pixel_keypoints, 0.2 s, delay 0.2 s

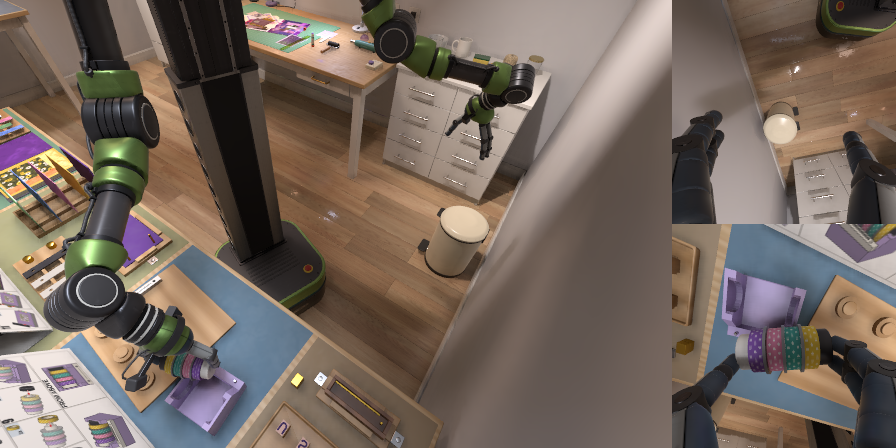R -289 260 605, -3 64 76, -99 -13 7, 93, tips 0 -55 146, 12 56 147, -12 55 147. L 428 -267 1024, -3 65 76, -59 -63 51, 126, tips 0 75 145, 12 -74 147, -12 -74 147. Base. Camera 761, 3 -65 -76

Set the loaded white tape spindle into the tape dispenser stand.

R327681474373730466331700488t500513500i500488501m500488501 L642327500611362500647395500 B500500500
